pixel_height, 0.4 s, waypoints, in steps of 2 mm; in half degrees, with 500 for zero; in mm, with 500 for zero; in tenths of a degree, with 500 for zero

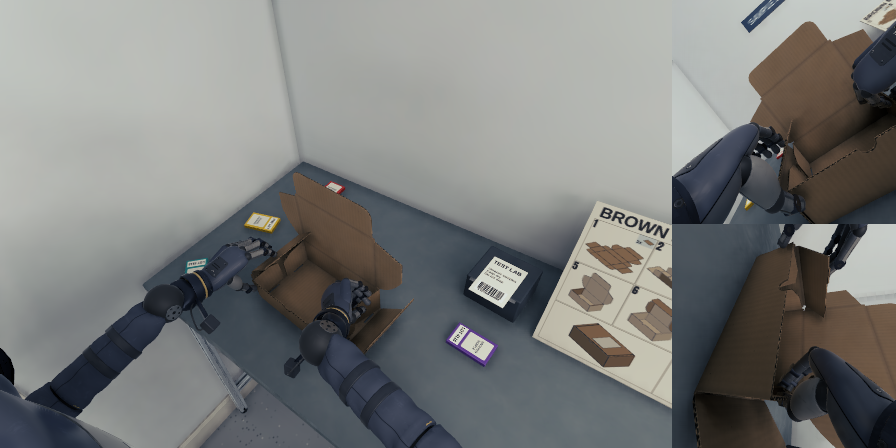R -16 752 517, 59 73 36, -42 -11 90, 0, tips 12 41 122, 18 52 125, 5 55 125, -11 41 117, -27 50 109. L -228 711 602, 43 77 47, -52 63 -57, 73, tips 15 -1 125, 21 -91 125, 4 -87 125, -12 -87 122, -27 -88 109. Base. Camera 1655, -6 69 72, 100 9 0

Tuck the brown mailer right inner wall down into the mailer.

R361311444496501501500t507522491i501486494m500492497r499507505l500501500 L266277459508501510475t500488500i500507500m500501500r500504500l500504500 B500500500
